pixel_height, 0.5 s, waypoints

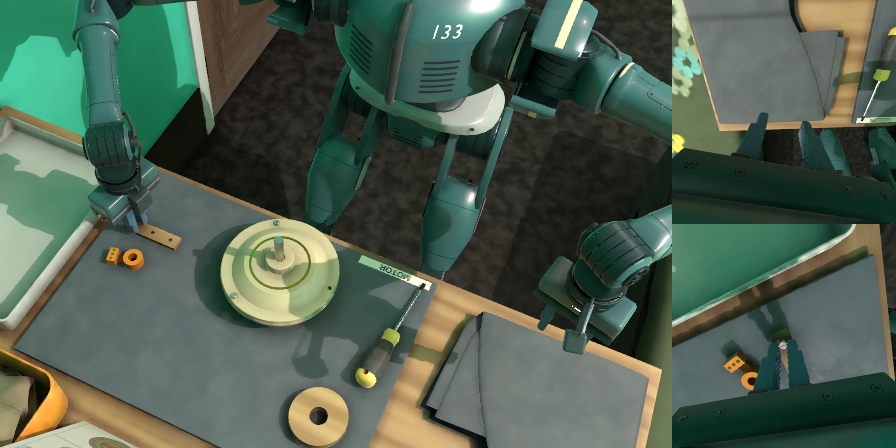R -304 1069 702, 1 100 1, 57 -1 82, 11. L 346 913 432, 0 100 0, -77 0 64, 40. Base. Camera 1104, 3 83 55, 100 -4 0

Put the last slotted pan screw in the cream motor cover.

R134216049500501500489 L560331190500500500500 B500500500
